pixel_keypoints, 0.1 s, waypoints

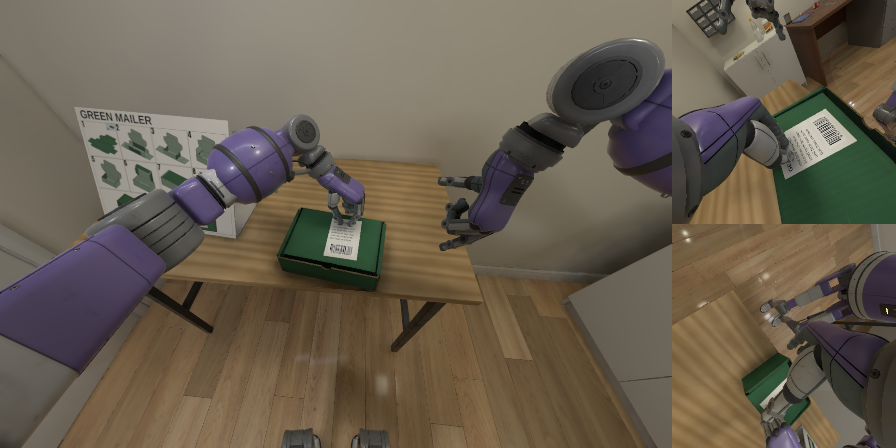R 193 -18 398, -39 8 92, -3 99 -10, 72, tips 15 -12 123, 15 106 123, 6 43 74, -10 41 66. L 23 -7 551, 0 72 69, -98 -15 16, 1, tips 15 -35 124, 16 -58 125, 6 -44 74, -10 -40 66. Base. Head 0 50. Camera 1308, 0 -64 -77

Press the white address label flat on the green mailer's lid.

R684466503607447501607520503t500500500i500500500m500500500r500500500 L510435513503496511514498509t500500500i500500500m500500500r500500500 B501500500 E503500
